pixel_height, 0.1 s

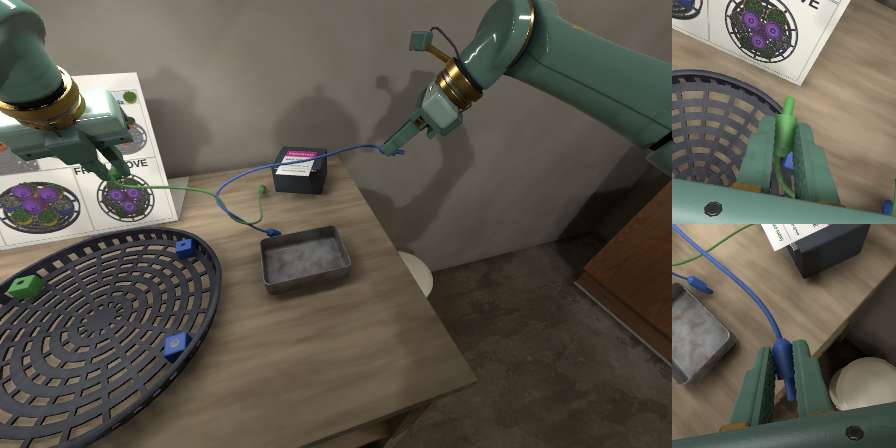R 99 209 446, -58 78 21, 34 -1 94, 16. L -341 204 351, -22 88 42, 88 -1 47, 16. Base. Head 5 42. Camera 386, 0 67 74, 100 0 0

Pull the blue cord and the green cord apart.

R411138191499499500485 L088175186497498499485 B500500500
